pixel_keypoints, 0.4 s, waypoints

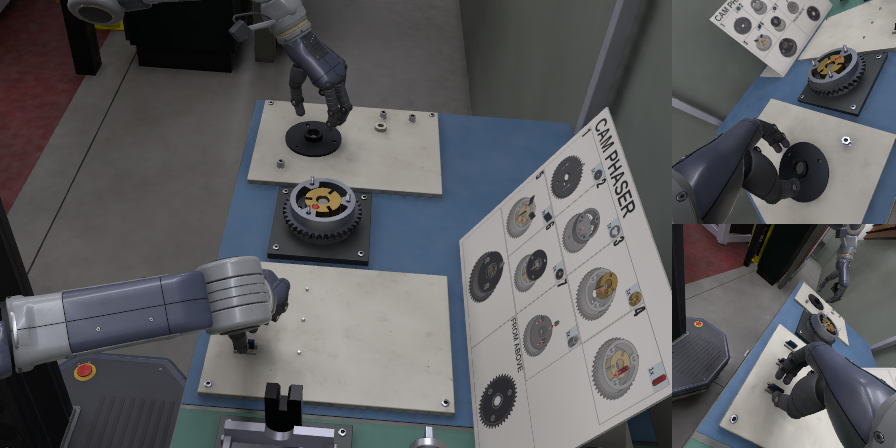R -117 140 965, -4 72 69, 7 -69 72, 17, tips 15 31 125, 24 63 125, 6 63 125, -10 40 66, -21 39 60. L -34 -183 1283, -4 72 69, -84 -40 37, 47, tips 15 -16 124, 24 -78 125, 6 -78 125, -10 -40 66, -21 -39 60. Base. Camera 802, 4 -72 -69

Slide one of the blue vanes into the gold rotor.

R405573506406686504411649507t500500500i500500500m500500500r500500499l500500500 L481245500464328499494347501t500500500i500500500m500500500l500500500 B500500500
